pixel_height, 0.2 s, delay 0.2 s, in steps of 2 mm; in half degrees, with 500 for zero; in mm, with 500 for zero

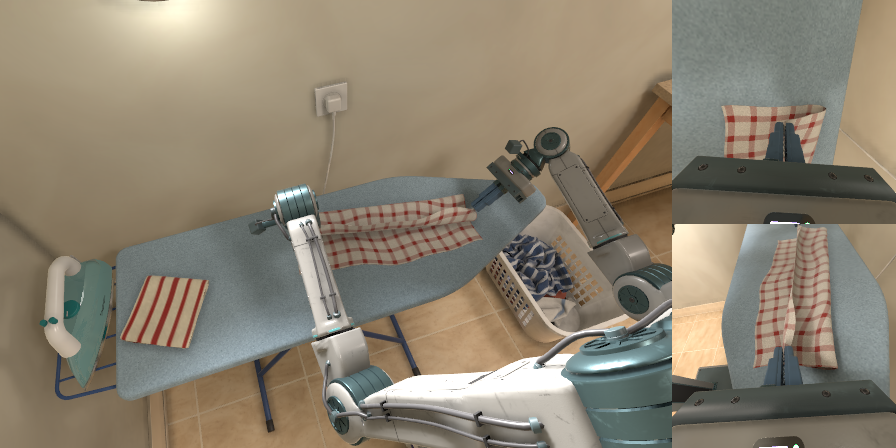R 335 776 596, -70 64 -32, -33 11 94, 2. L -100 780 516, -6 95 31, -20 -31 93, 2. Camera 1714, -2 82 57, 100 2 0

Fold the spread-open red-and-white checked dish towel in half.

R478212464500500500501 L302242462500500500499
